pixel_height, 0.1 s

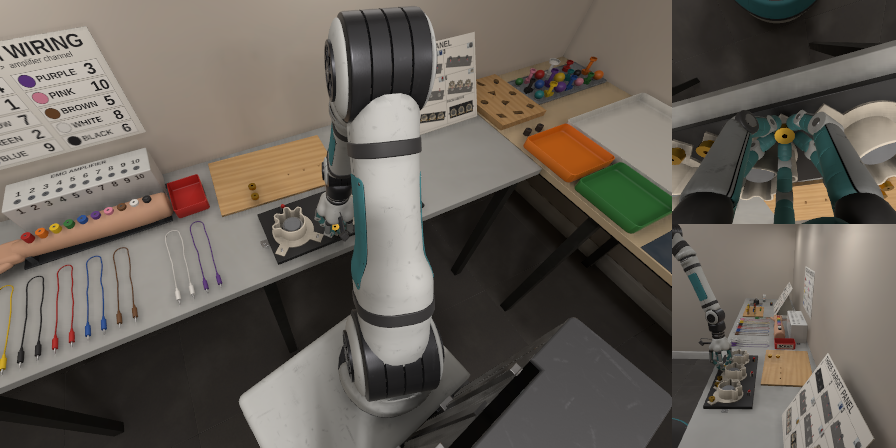R -1 776 564, -4 99 11, -72 -10 69, 23, tips 0 -19 147, 18 -6 148, 11 16 147, -10 16 148, -17 -6 147. Base. Head -37 54. Camera 816, 0 81 59, 100 0 0

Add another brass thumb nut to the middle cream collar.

R334225040500500500501t500499499i501500499m500500500r499500499l499500499 E501499
